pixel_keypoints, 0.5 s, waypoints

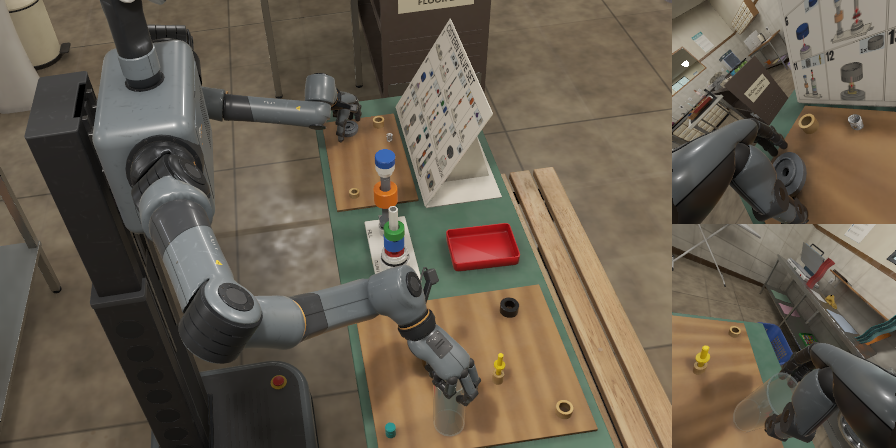R 203 283 1360, 7 70 71, 73 45 -52, 51, tips 17 12 124, 27 81 125, 6 79 125, -13 40 65. L 32 -268 2093, 8 69 72, -39 69 -61, 78, tips 17 0 124, 28 -94 125, 6 -94 124, -13 -40 67. Base. Camera 1310, -8 -71 -70

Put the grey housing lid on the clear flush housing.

R615670496600717493625743499t502527495i499484498m500485497r500500494 L507300500505368501516338499t500495500i500505500m500505500r500500500 B500500500
